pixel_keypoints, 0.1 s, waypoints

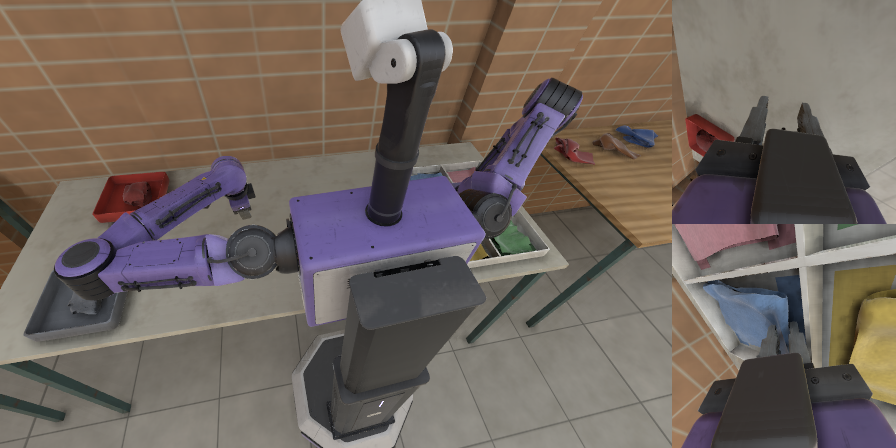R 410 -85 1192, -15 11 98, 14 99 -9, 17. L -286 -49 964, -9 35 93, 34 89 -30, 44. Base. Camera 1667, 3 -65 -76

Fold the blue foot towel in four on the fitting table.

R622457498604459498606473498 L400448501410489500405462500 B501500500
